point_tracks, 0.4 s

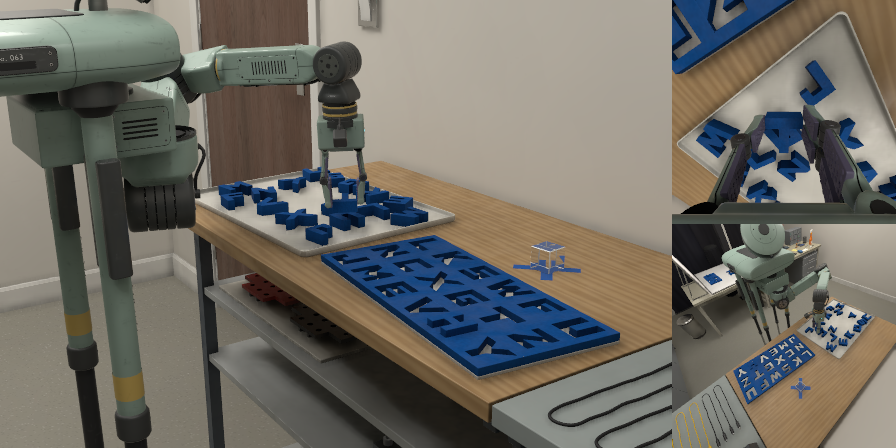R 16 -55 1624, 5 94 33, -100 4 5, 46. Base. Camera 517, -2 -95 -30
0: (340.1, 130.9, 1.585)
1: (361.1, 193.0, 1.623)
2: (325.9, 194.4, 1.626)
base: (0.000, 0.000, 0.000)

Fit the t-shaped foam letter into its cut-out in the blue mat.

0: (372.2, 142.6, 1.484)
1: (392.1, 205.4, 1.537)
2: (360.0, 213.0, 1.510)
